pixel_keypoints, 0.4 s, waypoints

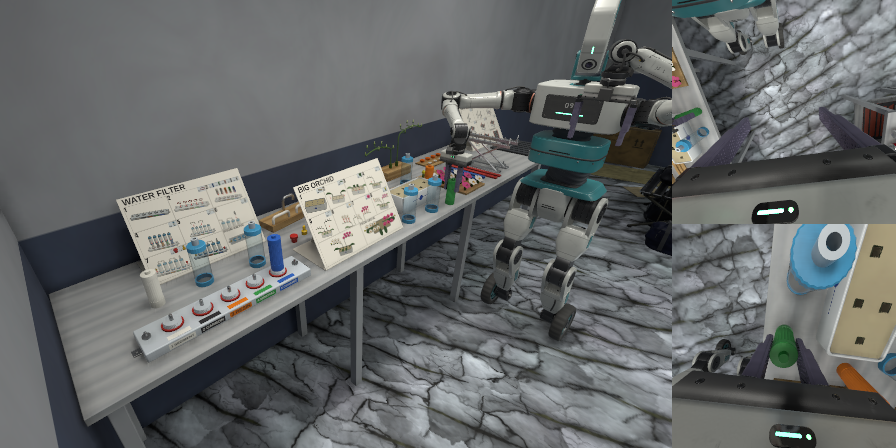R 526 -164 1606, 2 88 48, -67 -34 66, 41. L 854 -285 1167, 2 88 48, 65 35 -67, 128. Base. Camera 1516, -2 -88 -48

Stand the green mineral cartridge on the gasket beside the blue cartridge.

R620354456622398460612394455 B500500500
